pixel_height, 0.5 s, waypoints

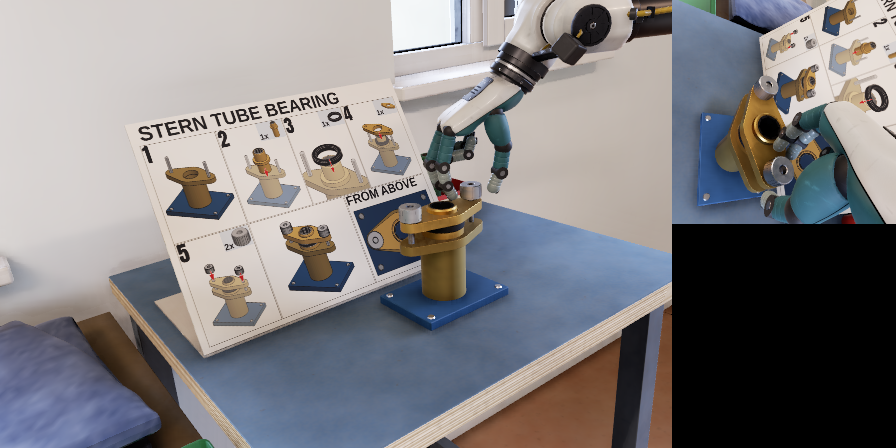R 157 236 746, 1 100 0, -100 1 -5, 40, tips 15 19 124, 24 75 126, 6 75 125, -10 40 66, -21 39 59. Base. Camera 383, -3 34 94, 100 9 0

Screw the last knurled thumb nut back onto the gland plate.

R470185147500431501501t500500500i500500500m500500500r500500500l500500500 B500500500
